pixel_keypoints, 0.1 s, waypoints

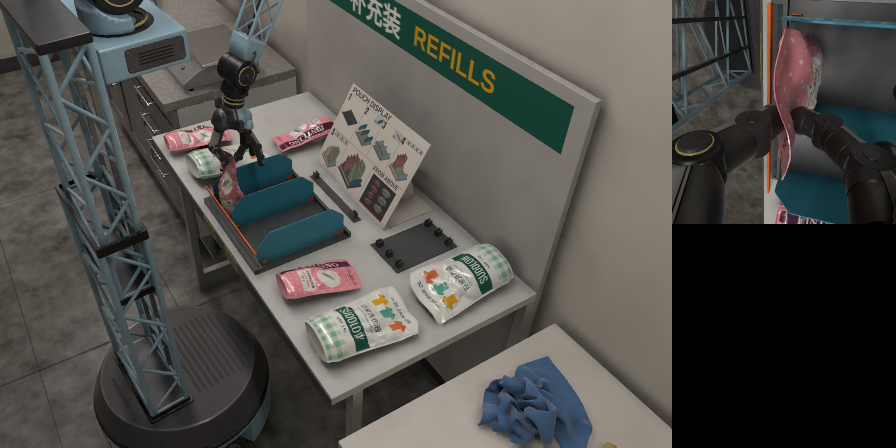R -318 -192 1883, -18 81 56, 84 -17 52, 0, tips 0 -10 175, 30 95 176, 0 14 179, -30 94 177. Camera 1301, 0 -75 -66

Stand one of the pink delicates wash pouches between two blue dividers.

R396354504388408503397407505t500509496i500501500m500482492r500500500
